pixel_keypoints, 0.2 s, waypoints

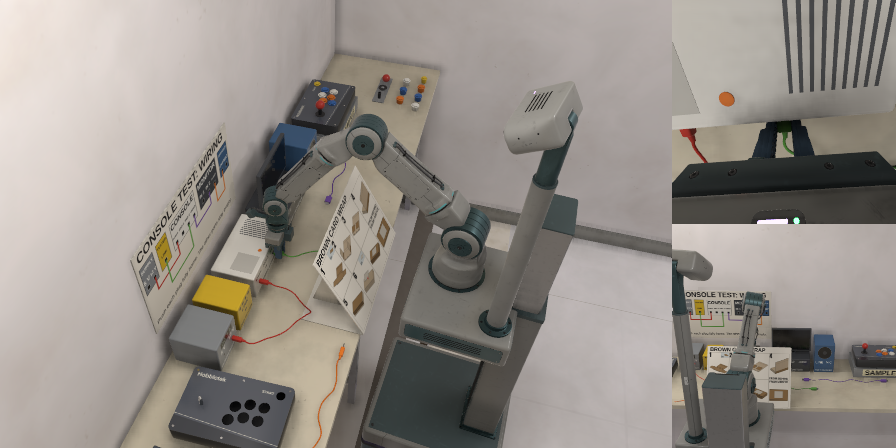R -175 88 1925, -1 69 72, 28 -69 67, 17. Base. Camera 1505, 1 -69 -72

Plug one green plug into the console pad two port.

R440501500441545502444535498 B500500500
